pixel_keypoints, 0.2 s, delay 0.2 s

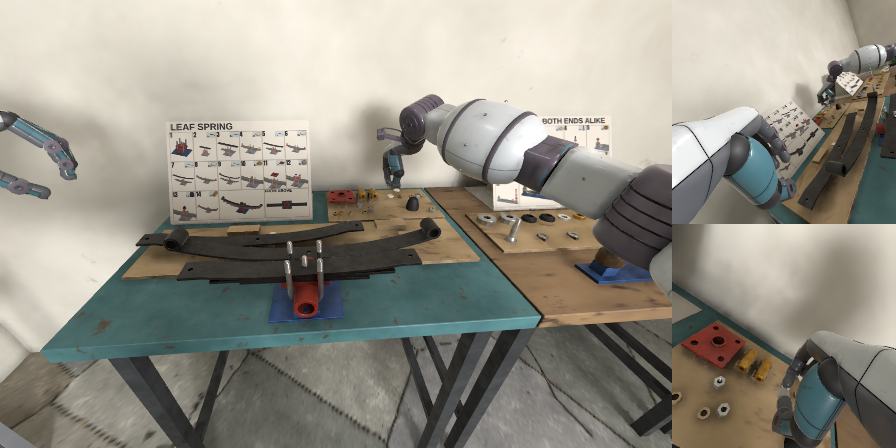R 176 -124 831, 0 85 52, -9 -52 85, 5, tips 24 38 134, 27 74 136, 9 54 84. L -504 -78 457, 39 64 66, -52 74 -42, 26, tips 21 -35 153, 30 -81 154, 6 -81 154. Base. Head -4 31. Camera 401, 0 -86 -52

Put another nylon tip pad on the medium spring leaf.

R564370409559434420557431412t500504499i500496499m500500500 L133340499201447497229418502t500500500i500500500m500499500
